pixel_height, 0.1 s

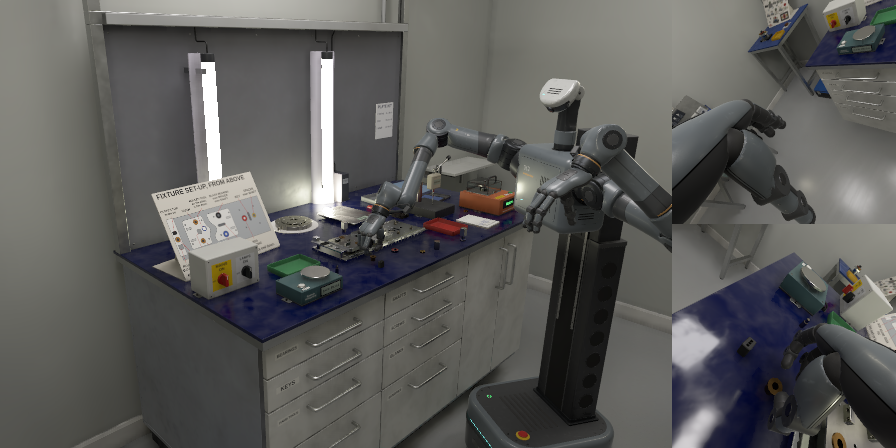R 128 705 1786, 0 100 -1, -70 0 -72, 17, tips 17 23 107, 26 69 109, 6 44 75, -13 40 66. L 511 406 1233, 0 100 0, 97 0 25, 96, tips 17 13 122, 29 -106 123, 6 -107 125, -18 -107 121. Base. Camera 733, 0 32 95, 100 0 0

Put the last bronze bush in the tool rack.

R370256014500500500501t500500500i500500500m500500500r500500500 L549221326 B500500500
